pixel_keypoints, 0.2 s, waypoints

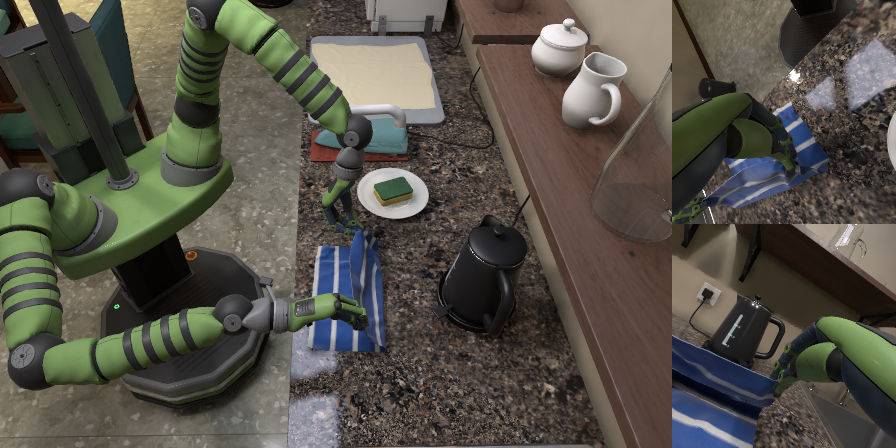R 42 204 998, 70 42 57, 71 -47 -53, 0, tips 14 35 146, 24 45 145, 6 46 144. L 53 7 1173, 48 74 47, 88 -38 -30, 0, tips 14 -35 146, 24 -48 144, 7 -49 144. Camera 991, 1 -65 -76

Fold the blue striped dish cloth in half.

R465624512505653510512648510t503515498i496488494m500495498 L489450509517505509509509508t501493500i498506498m500504498
